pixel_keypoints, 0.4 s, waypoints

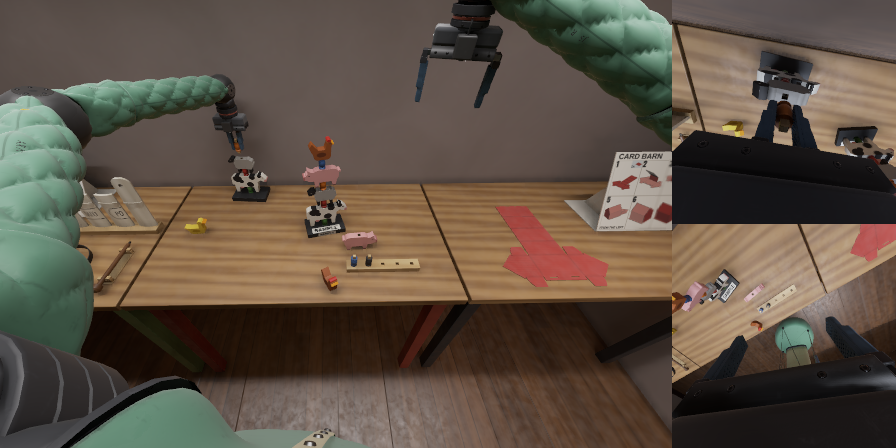R 236 -266 541, 0 71 70, 96 21 -21, 110. L -386 -306 1008, 0 71 70, 100 4 -4, 21. Base. Camera 738, 0 -71 -70

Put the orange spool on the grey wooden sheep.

R630205501 L393338502405383502399384501 B500500500
